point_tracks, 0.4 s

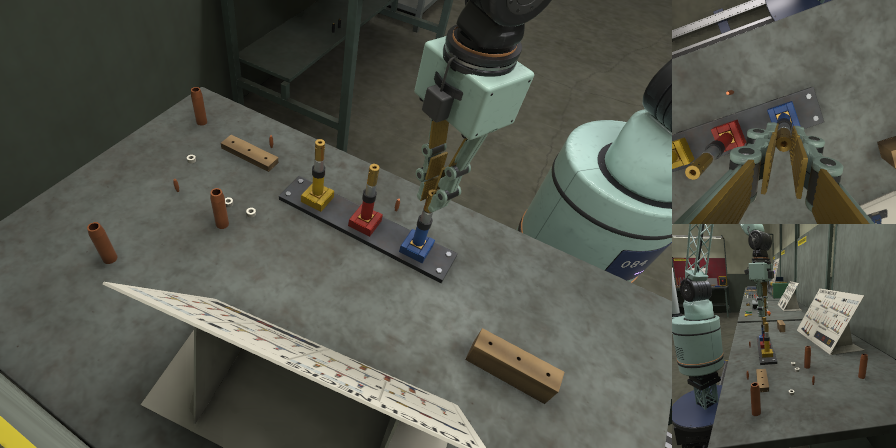R 160 -51 757, -7 64 76, 52 67 -52, 17. Base. Camera 699, 6 -64 -76
0: (452.8, 132.6, 0.665)
1: (426.7, 184.1, 0.766)
2: (440.9, 198.5, 0.747)
base: (0.000, 0.000, 0.000)

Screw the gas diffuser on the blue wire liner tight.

0: (452.6, 133.1, 0.666)
1: (424.2, 181.6, 0.771)
2: (443.2, 202.0, 0.744)
